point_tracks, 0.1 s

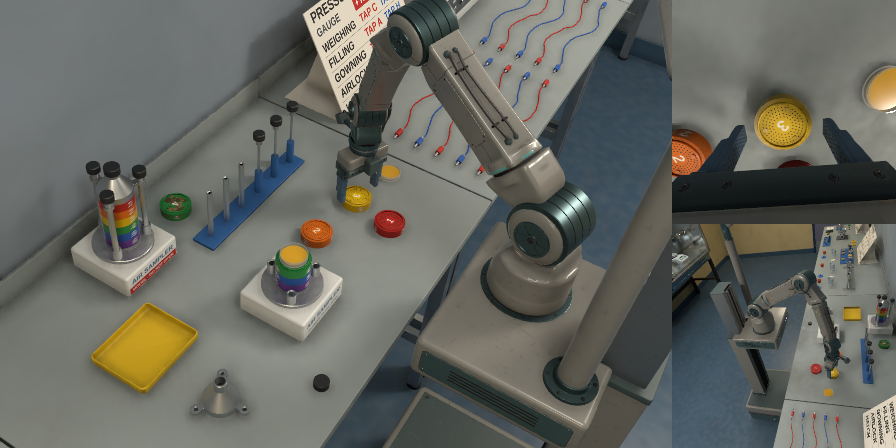R 50 -81 1786, -8 70 71, 78 -40 48, 87. Base. Camera 1249, 8 -70 -71
0: (362.5, 147.0, 1.701)
1: (338.6, 196.5, 1.760)
2: (374.7, 178.9, 1.812)
base: (0.000, 0.000, 0.000)

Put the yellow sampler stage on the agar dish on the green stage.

0: (362.2, 147.7, 1.703)
1: (338.3, 197.1, 1.762)
2: (374.5, 179.7, 1.814)
